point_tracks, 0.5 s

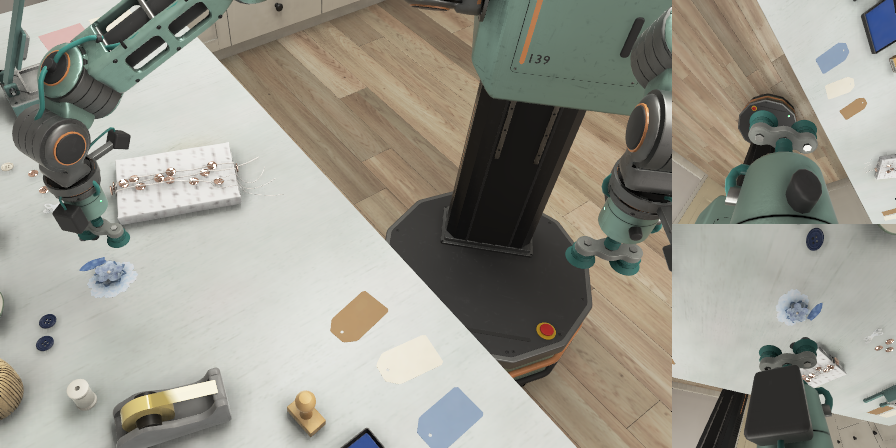R -341 17 886, 5 65 76, -96 -18 22, 0. L 300 41 676, -2 64 77, -98 -15 11, 40. Camera 1554, 2 -64 -77
0: (72.9, 177.2, 0.795)
1: (109.8, 236.1, 0.883)
2: (98.0, 233.6, 0.888)
10: (645.1, 186.1, 0.583)
11: (573.7, 255.0, 0.679)
12: (628.6, 263.5, 0.672)

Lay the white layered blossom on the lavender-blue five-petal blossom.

0: (81.2, 194.4, 0.821)
1: (116.6, 250.0, 0.909)
2: (105.0, 247.6, 0.914)
10: (644.9, 186.2, 0.583)
11: (573.6, 255.1, 0.679)
12: (628.5, 263.6, 0.672)
